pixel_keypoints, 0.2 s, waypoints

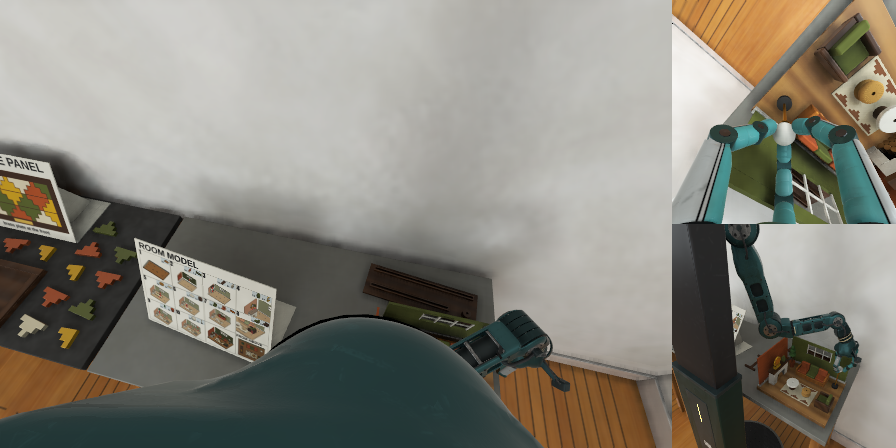R 408 327 722, 0 56 83, -100 2 -2, 22, tips 0 -19 151, 17 10 151, -17 10 152. Base. Camera 922, 0 -55 -83

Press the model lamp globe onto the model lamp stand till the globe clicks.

R685678506664692505654692505t500509496i490492494m511492494 B500500500
